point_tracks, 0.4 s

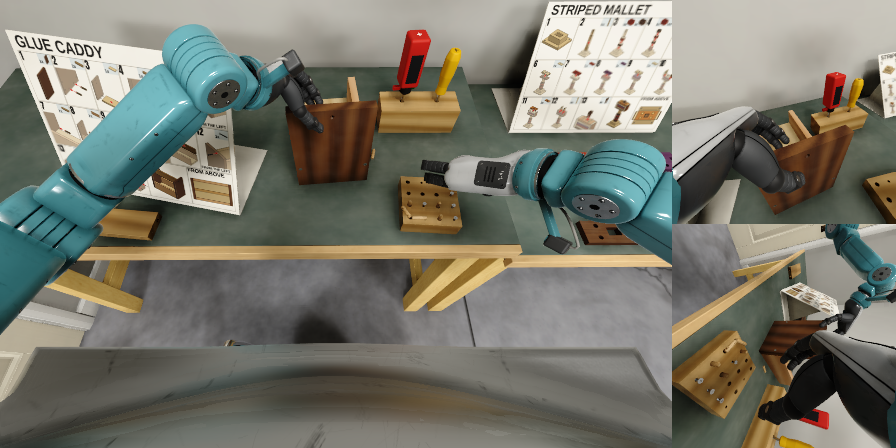R 208 -84 514, 10 -20 97, -99 -14 7, 68, tips 15 5 125, 21 88 125, 4 88 126. L -35 -196 519, 55 36 75, 10 87 -49, 48, tips 15 -16 124, 21 -78 125, 4 -78 125. Base. Head 0 62. Camera 1365, 0 -47 -88
0: (479.4, 178.8, 0.397)
1: (479.0, 178.2, 0.511)
2: (428.2, 171.7, 0.517)
3: (0.015, 0.005, 0.125)
4: (0.021, 0.088, 0.125)
5: (0.004, 0.088, 0.126)
10: (265.8, 59.4, 0.429)
11: (316.6, 125.7, 0.502)
12: (314.1, 99.7, 0.535)
13: (0.015, -0.016, 0.124)
14: (0.021, -0.078, 0.125)
15: (0.004, -0.078, 0.125)
base: (0.000, 0.000, 0.000)
head: (0.000, 1.084)

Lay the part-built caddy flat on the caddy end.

0: (479.3, 178.8, 0.397)
1: (479.0, 178.2, 0.511)
2: (428.1, 171.6, 0.517)
10: (247.9, 69.1, 0.441)
11: (309.5, 125.7, 0.501)
12: (308.3, 99.6, 0.534)
15: (0.004, -0.078, 0.126)
